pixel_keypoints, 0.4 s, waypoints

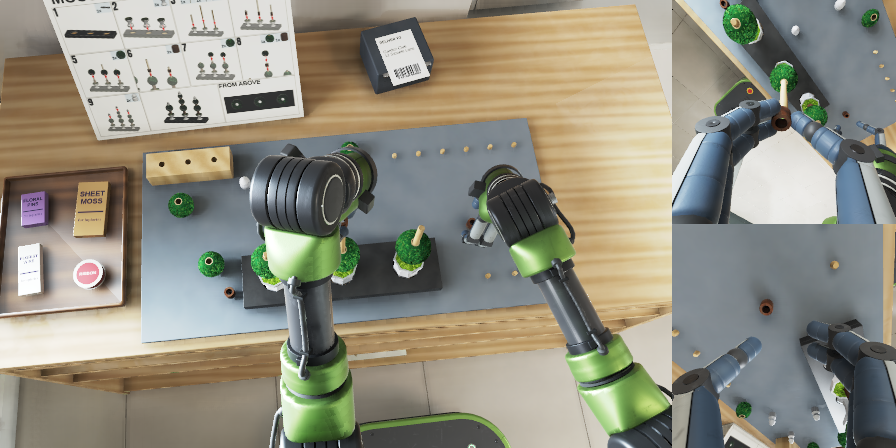R 244 -9 1037, -10 31 94, -21 92 -33, 43, tips 0 -30 145, 12 30 147, -12 30 147. L 9 -8 811, 0 33 95, 63 -74 25, 9, tips 0 14 145, 12 -12 147, -12 -13 146. Camera 1082, -1 -33 -94

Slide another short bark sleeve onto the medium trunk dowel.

R654448550640465543636508546t500503500i500497500m500497500 L507439500510481499501497501t500493497i500507497m500506498
